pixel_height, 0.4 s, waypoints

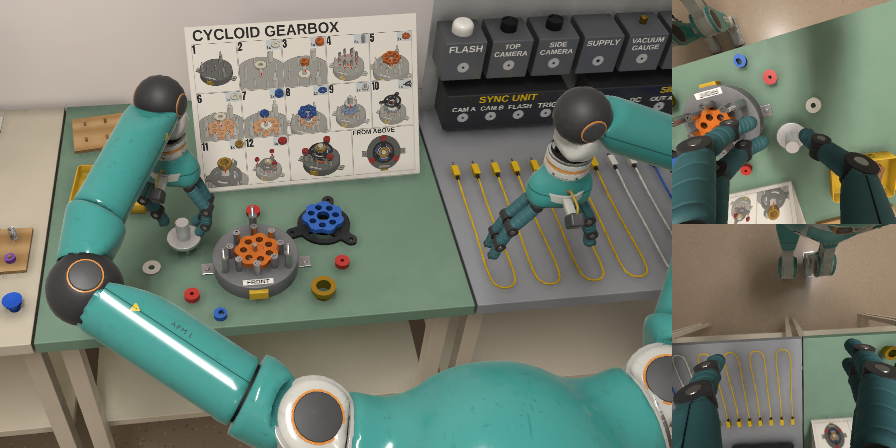R 333 875 817, 0 100 0, -99 0 -13, 126, tips 0 -75 146, 12 74 147, -12 74 147. L -218 962 924, 2 100 -4, -99 2 17, 39, tips 0 25 146, 12 -37 147, -12 -24 147. Base. Camera 1081, 3 72 69, 100 -4 0

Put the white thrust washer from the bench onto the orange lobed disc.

R541241205 L148243062504539501488t500496499i500510500m500503499 B500500500
